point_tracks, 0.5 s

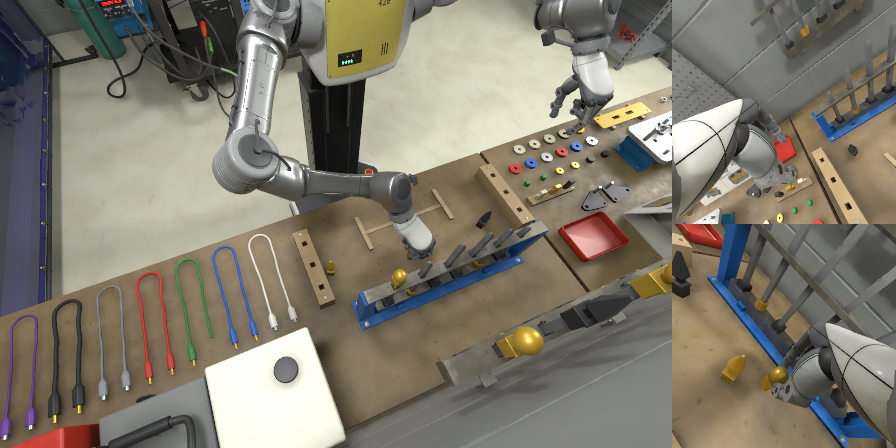R 218 72 930, 0 48 88, 69 64 -35, 12, tips 15 31 134, 17 72 135, 7 47 71, -11 45 63. L 538 -244 787, 0 48 88, -38 -81 44, 25, tips 14 -22 134, 16 -80 135, 7 -47 80, -11 -43 71. Base. Camera 1727, 0 -47 -88
0: (422.5, 228.9, 0.824)
1: (408.4, 244.9, 0.935)
2: (417.3, 252.6, 0.924)
3: (0.015, 0.031, 0.134)
4: (0.017, 0.072, 0.135)
5: (0.007, 0.047, 0.071)
6: (-0.011, 0.045, 0.063)
10: (596.6, 76.4, 0.682)
11: (555.4, 113.9, 0.797)
12: (568.4, 126.7, 0.777)
13: (0.014, -0.022, 0.134)
14: (0.016, -0.080, 0.135)
15: (0.007, -0.047, 0.080)
16: (-0.011, -0.043, 0.071)
base: (0.000, 0.000, 0.000)

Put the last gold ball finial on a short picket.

0: (452.6, 201.5, 0.737)
1: (434.9, 224.1, 0.846)
2: (441.5, 228.8, 0.840)
3: (0.016, 0.043, 0.131)
4: (0.019, 0.060, 0.132)
5: (0.007, 0.048, 0.068)
6: (-0.011, 0.046, 0.060)
10: (596.6, 76.2, 0.682)
11: (555.3, 113.7, 0.797)
12: (568.3, 126.5, 0.777)
14: (0.016, -0.079, 0.135)
15: (0.006, -0.047, 0.080)
